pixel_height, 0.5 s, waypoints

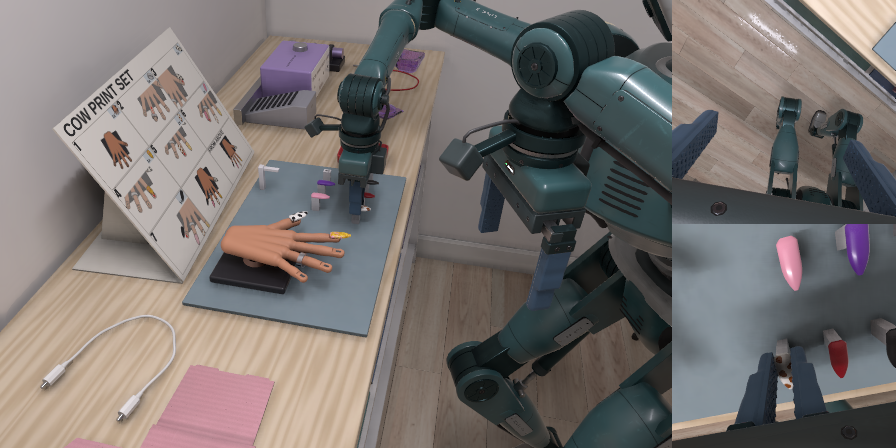R 44 618 885, -1 100 0, 22 0 97, 14. L 182 389 469, 0 100 0, -19 0 98, 110. Base. Camera 666, 1 60 80, 100 -1 0

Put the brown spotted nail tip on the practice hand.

R356197062500500500496
